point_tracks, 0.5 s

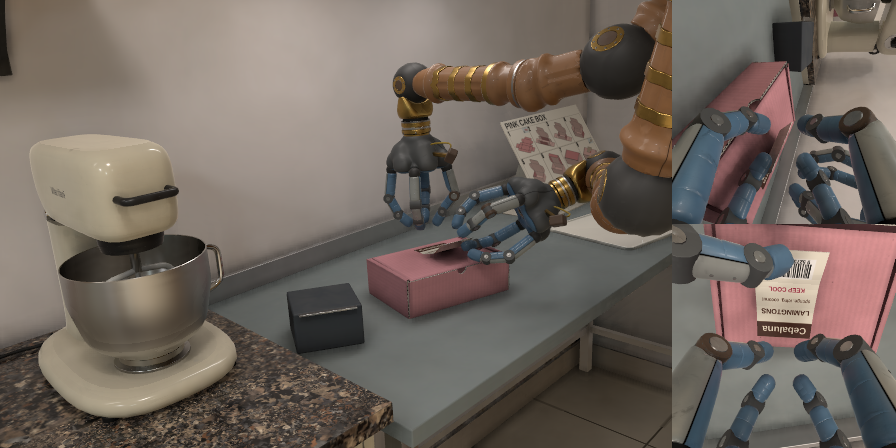R 184 -11 1280, 10 96 25, -96 2 29, 39, tips 0 -30 178, 29 0 178, 0 29 178, -29 0 178. L 257 26 1168, -89 44 10, -30 -40 -87, 49, tips 0 34 179, 35 0 179, 0 -35 179, -35 0 179. Base. Camera 1351, -8 -96 -27
0: (417.4, 162.0, 1.250)
1: (435.2, 217.3, 1.271)
2: (407.4, 218.0, 1.289)
3: (0.000, -0.030, 0.178)
4: (0.029, 0.000, 0.178)
5: (0.000, 0.029, 0.178)
6: (-0.029, 0.000, 0.178)
10: (524.4, 209.2, 1.156)
11: (465.4, 229.7, 1.138)
12: (469.2, 243.1, 1.198)
13: (0.000, 0.034, 0.179)
14: (0.035, 0.000, 0.179)
15: (0.000, -0.035, 0.179)
16: (-0.035, 0.000, 0.179)
base: (0.000, 0.000, 0.000)

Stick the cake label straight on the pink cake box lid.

0: (421.9, 168.5, 1.231)
1: (437.0, 223.7, 1.262)
2: (412.5, 225.6, 1.265)
3: (0.000, -0.025, 0.179)
4: (0.025, 0.000, 0.179)
5: (0.000, 0.026, 0.179)
6: (-0.024, 0.000, 0.179)
10: (525.4, 209.3, 1.153)
11: (466.3, 229.7, 1.135)
12: (470.1, 243.3, 1.196)
15: (-0.001, -0.035, 0.179)
16: (-0.035, 0.000, 0.178)
